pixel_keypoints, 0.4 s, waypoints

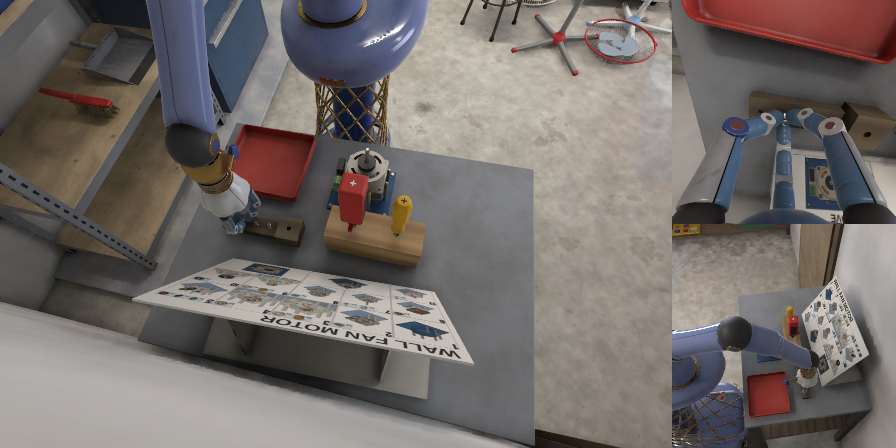R -201 -11 736, 4 43 90, 84 48 -27, 6, tips 0 -10 147, 10 6 147, -10 5 146. Base. Camera 688, -5 -43 -90

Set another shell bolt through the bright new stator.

R382435460398479465405485467t500502499i495497498m503498498 B500500500
